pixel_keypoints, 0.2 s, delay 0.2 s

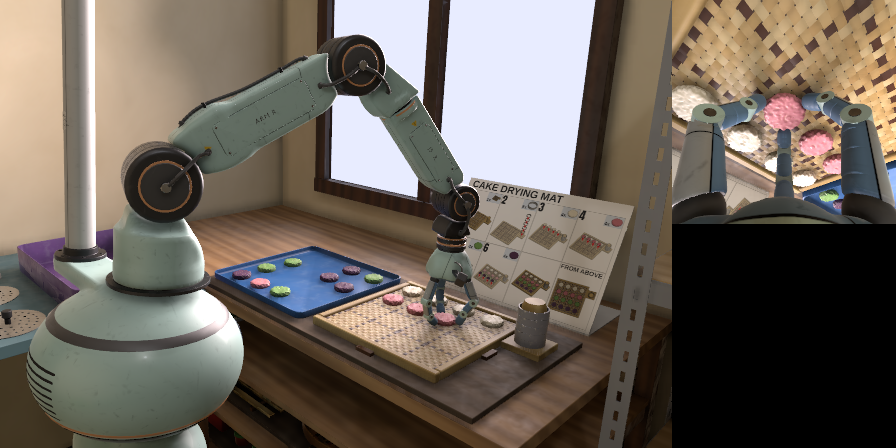R 231 194 1229, -3 96 27, -90 -15 42, 46, tips 0 -31 146, 27 15 146, -26 15 146. Base. Camera 1349, 2 -96 -26

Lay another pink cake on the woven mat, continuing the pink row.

R612556500623641499590630501t500495500i504503500m496503500
